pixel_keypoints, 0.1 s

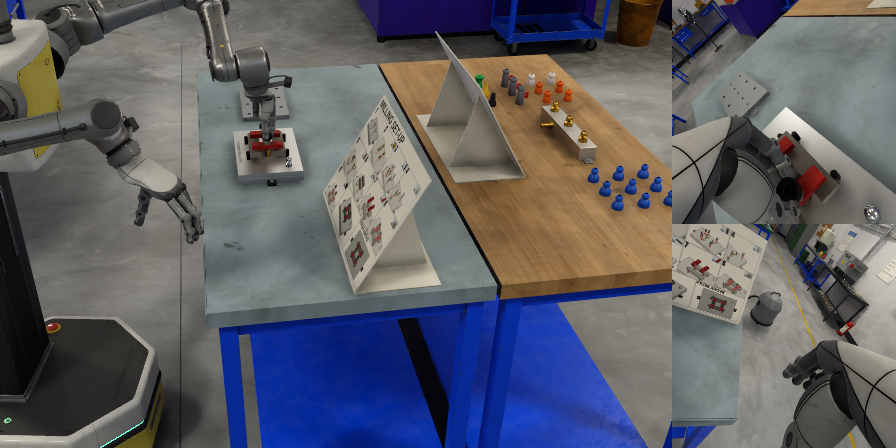R -320 1 1517, -1 84 55, 93 20 -30, 104, tips 9 -10 133, 25 112 135, 6 113 135, -11 113 131. L -184 -241 2111, -1 93 37, -5 37 -93, 21, tips 15 -30 134, 25 -67 135, 6 -68 135, -11 -43 69. Base. Camera 1035, 0 -84 -54

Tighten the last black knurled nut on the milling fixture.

R326417500t500500500 L433297499429365504433362496t504465486i498516494m499515493r500500497 B500500500
